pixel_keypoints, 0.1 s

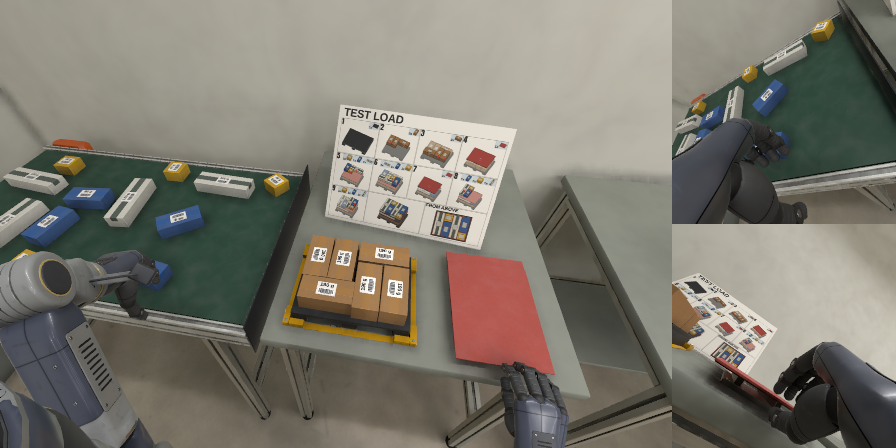R 315 280 579, 15 -31 94, 8 -94 -32, 15, tips 15 32 124, 21 61 126, 4 62 125, -12 63 122, -27 64 109. L -343 130 572, 1 69 73, 18 71 -68, 56, tips 15 -11 125, 21 -82 126, 4 -83 125, -12 -83 122, -28 -85 109. Base. Camera 641, 0 -69 -73

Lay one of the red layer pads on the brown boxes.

R699817502667734500672715504t500500501i500500500m500500500r500501500l500500500 L277544501306636497316577504i500500500m500500500l500501500 B500500500
